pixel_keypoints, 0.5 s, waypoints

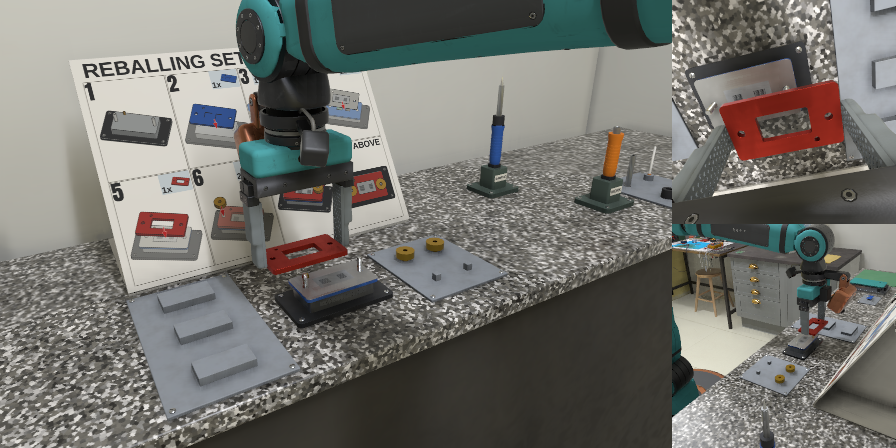R -39 23 582, 2 92 40, -87 21 -44, 92. Camera 1228, -3 -92 -40

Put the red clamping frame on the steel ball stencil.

R492388505533526501456558509
